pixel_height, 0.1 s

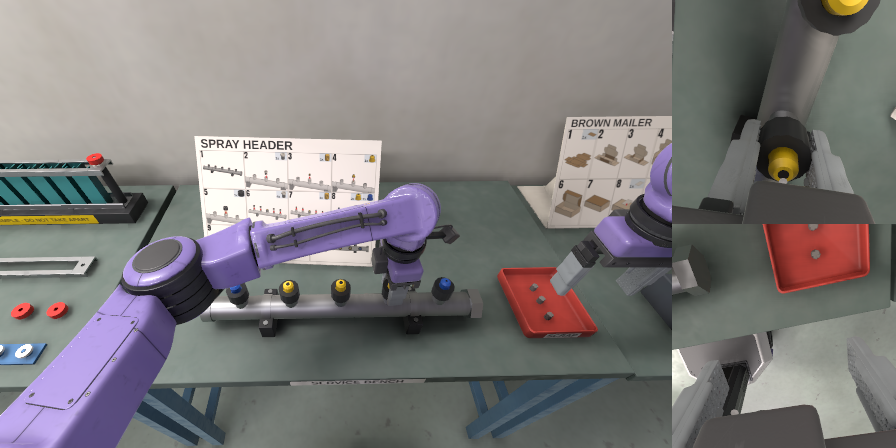R 396 400 262, 0 100 0, 100 0 0, 94. L 110 517 326, 0 100 0, -11 0 99, 37. Base. Head 0 46. Camera 622, 0 72 70, 100 0 0

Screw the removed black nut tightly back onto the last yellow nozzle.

R594283222500500500499 L391288106500500500515 B500500500
